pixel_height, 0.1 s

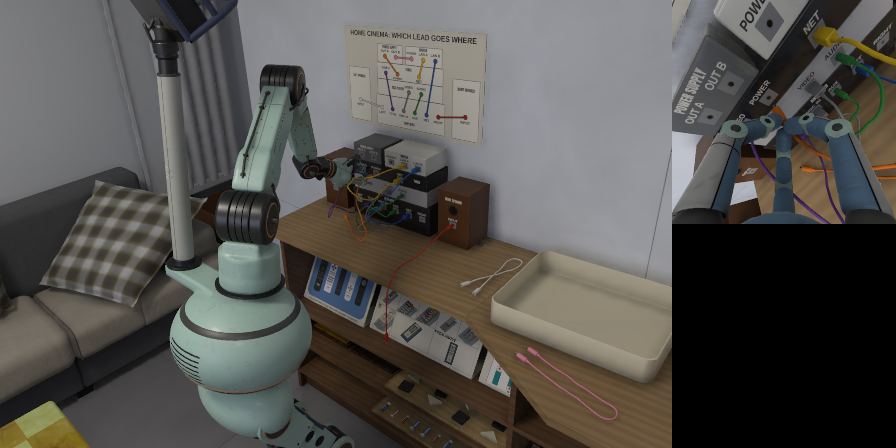R 38 740 1782, 69 47 55, -22 86 -46, 3, tips 0 -11 147, 7 5 138, -7 4 139. Base. Camera 923, -3 45 89, 100 7 0

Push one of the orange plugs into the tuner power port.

R363177184500500500497t500504498i492497495m508497494 B500500500
